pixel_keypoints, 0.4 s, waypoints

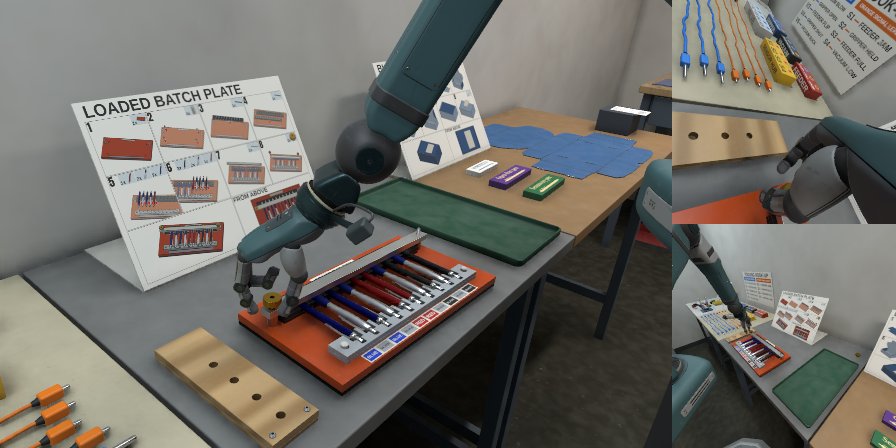R -85 105 693, -4 91 42, -100 -4 -2, 12, tips 19 29 123, 15 69 126, 6 43 74. Base. Camera 460, 5 -90 -42

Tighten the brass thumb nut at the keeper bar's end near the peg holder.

R447491511461616510433615510t496496501i500500500m500500499 B500500500
